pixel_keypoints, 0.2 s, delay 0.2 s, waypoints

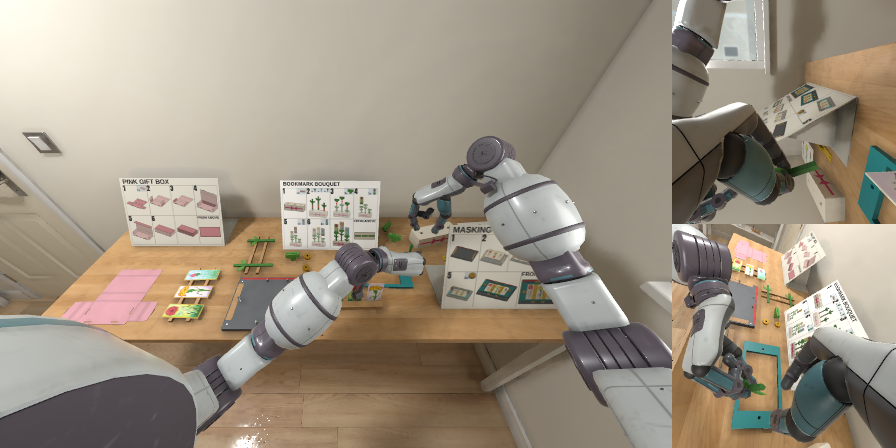R 280 9 697, 9 82 57, -90 -17 39, 17, tips 21 32 153, 23 84 155, 9 54 93. L 235 105 728, 36 -11 93, -93 -8 35, 0, tips 21 -48 153, 24 -71 154, 9 -55 79. Base. Head 19 42. Camera 751, 0 -75 -66

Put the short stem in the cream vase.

R594451499593503503584501497t501500500i500499500m500499500 L577564495577543492583544491t501487496i502512496m500501500 B500500500 E499500
